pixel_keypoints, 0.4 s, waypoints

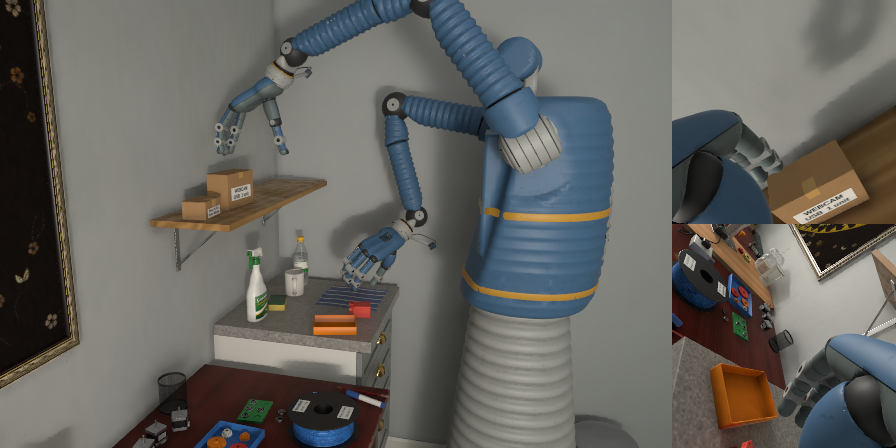R 103 215 1996, -41 84 36, -69 -2 -72, 83, tips 26 20 198, 37 129 199, 7 130 199, -22 130 194. L -250 -236 1683, 0 98 21, 96 6 -26, 154, tips 26 17 196, 37 -167 198, 7 -168 200, -22 -169 194. Camera 1637, 0 -98 -21

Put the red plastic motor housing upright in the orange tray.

R552551505539585505528589502t500500500i500500500m500499500r500500500 L418326500
